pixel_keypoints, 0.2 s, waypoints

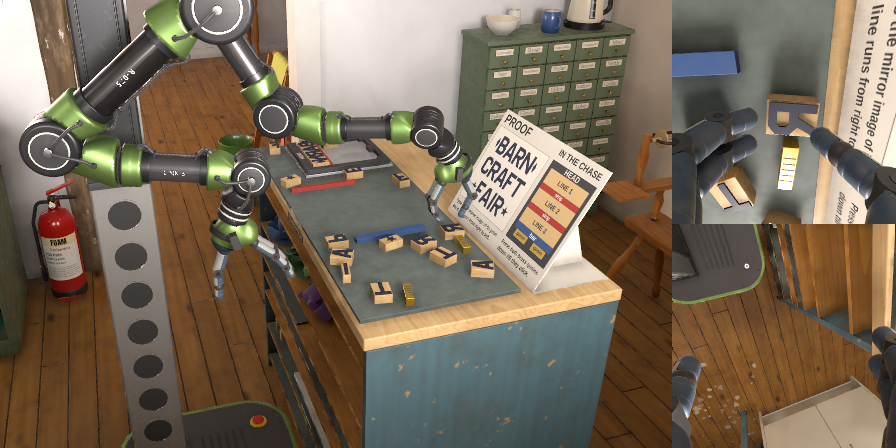R -164 112 1465, 27 83 49, 95 -32 2, 126, tips 0 -75 146, 12 74 147, -12 74 147. L 275 -27 1774, 0 88 47, 98 -10 19, 40, tips 0 29 146, 12 -28 147, -12 -28 147. Base. Camera 876, -1 -89 -47

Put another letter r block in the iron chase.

R397509500383601500452565500i500500500m500500500 L619417501630482502601487500t500509500i500491500m500491500 B500499500
